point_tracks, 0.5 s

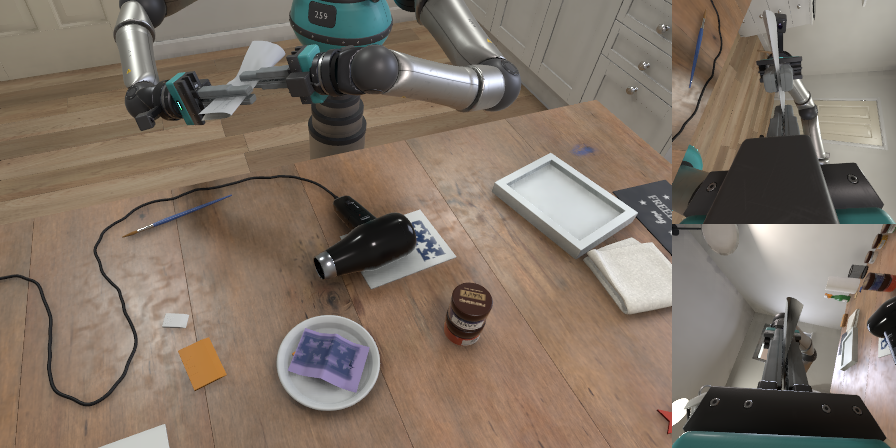R -143 -205 812, 88 6 -48, 28 74 61, 4. L -145 -241 855, -88 -7 46, -27 -74 -62, 2. Camera 744, 1 -67 -74
0: (188.9, 98.1, 0.870)
1: (241.9, 87.3, 0.805)
2: (247.6, 100.6, 0.820)
10: (310.1, 73.9, 0.800)
11: (245.9, 72.8, 0.849)
12: (250.7, 84.7, 0.862)

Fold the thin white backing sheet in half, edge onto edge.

0: (182.4, 99.9, 0.865)
1: (233.3, 89.0, 0.797)
2: (240.6, 105.8, 0.815)
10: (310.1, 70.2, 0.806)
11: (248.1, 68.7, 0.859)
12: (252.5, 79.6, 0.871)
